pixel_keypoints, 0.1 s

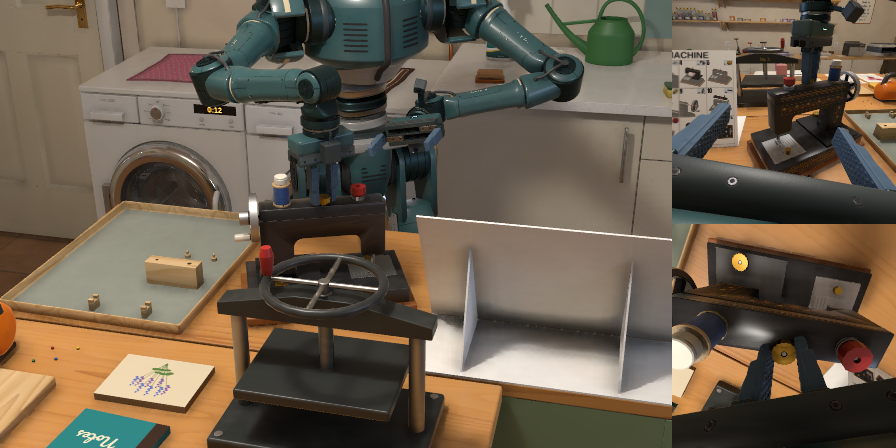R -24 -51 1727, 3 91 42, 87 -23 44, 24. L 129 -153 1909, -37 45 -81, -90 6 44, 110. Base. Camera 888, -3 -91 -42

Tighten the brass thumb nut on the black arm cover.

R485363500482458505492457494 L581352500 B500500500
